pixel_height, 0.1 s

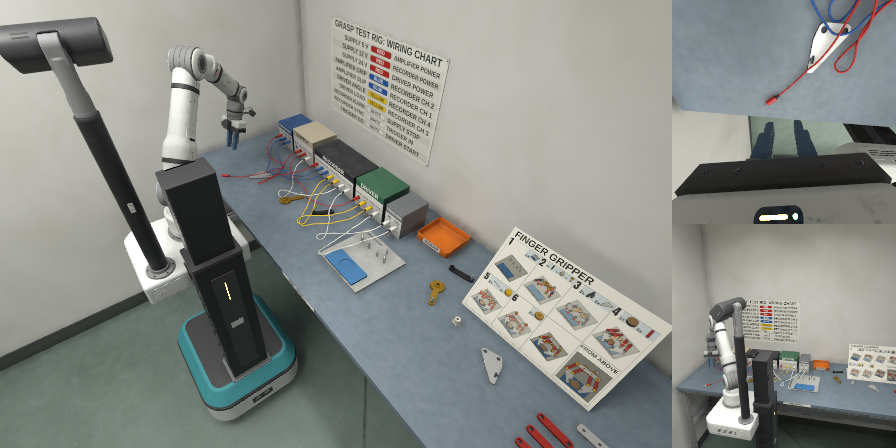R -454 857 1429, -22 94 -25, 76 0 -65, 28. Base. Camera 1015, 0 68 73, 100 -1 0

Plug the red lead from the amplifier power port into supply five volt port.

R227147156500478500500
